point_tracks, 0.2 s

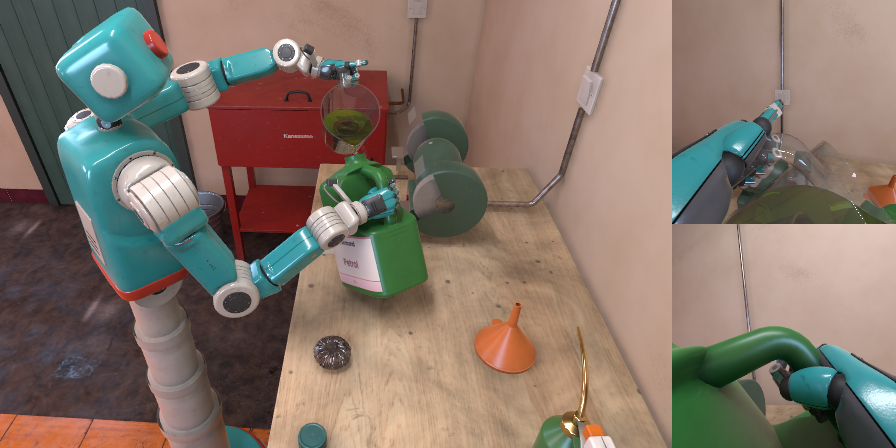R 109 -70 927, 45 -36 82, 81 -23 -54, 0, tips 24 43 67, 13 23 47, 4 22 47, -6 19 44, -14 19 43. L 45 -280 985, 55 81 -22, -83 49 -28, 0, tips 42 -63 52, 14 -25 42, 3 -25 40, -8 -25 38, -19 -29 37. Camera 1657, -1 -80 -60
0: (366.7, 207.2, 0.828)
1: (386.7, 188.3, 0.932)
2: (395.7, 185.5, 0.921)
3: (0.024, 0.043, 0.067)
4: (0.013, 0.023, 0.047)
5: (0.004, 0.022, 0.047)
6: (-0.006, 0.019, 0.044)
7: (-0.014, 0.019, 0.043)
10: (325.0, 45.2, 1.011)
11: (352.7, 89.3, 0.982)
12: (360.6, 85.4, 0.988)
13: (0.042, -0.063, 0.052)
14: (0.014, -0.025, 0.042)
15: (0.003, -0.025, 0.040)
16: (-0.008, -0.025, 0.038)
17: (-0.019, -0.029, 0.037)

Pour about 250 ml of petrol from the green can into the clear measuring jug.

0: (366.8, 206.5, 0.827)
1: (386.7, 187.8, 0.931)
2: (395.7, 185.1, 0.920)
3: (0.022, 0.047, 0.065)
4: (0.015, 0.030, 0.035)
5: (0.004, 0.029, 0.037)
6: (-0.007, 0.028, 0.035)
7: (-0.014, 0.028, 0.029)
10: (324.8, 44.5, 1.010)
11: (352.4, 88.9, 0.982)
12: (360.3, 85.0, 0.988)
13: (0.042, -0.063, 0.053)
14: (0.015, -0.027, 0.039)
15: (0.003, -0.027, 0.036)
16: (-0.008, -0.027, 0.035)
17: (-0.019, -0.030, 0.037)
